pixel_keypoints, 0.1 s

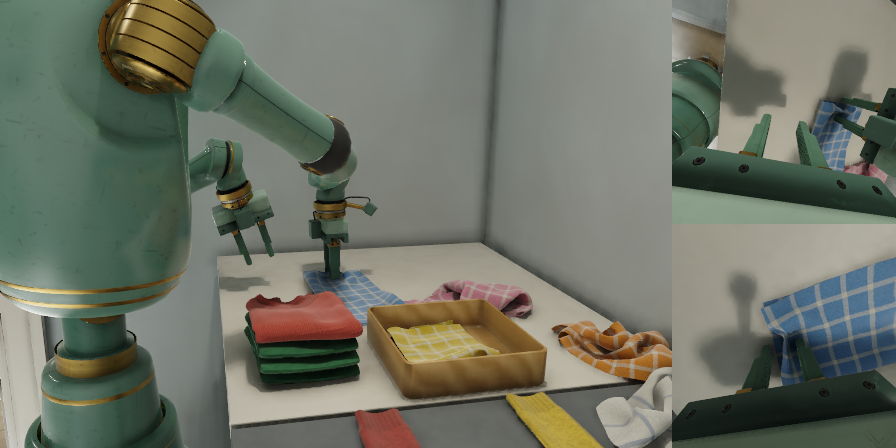R -8 100 1300, 3 98 21, 25 20 -95, 33. L -156 61 1233, 28 88 39, 93 -35 12, 36. Base. Camera 1222, 1 -97 -24

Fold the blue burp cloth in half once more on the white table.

R493485507491561508498572503 L402465500 B500500500
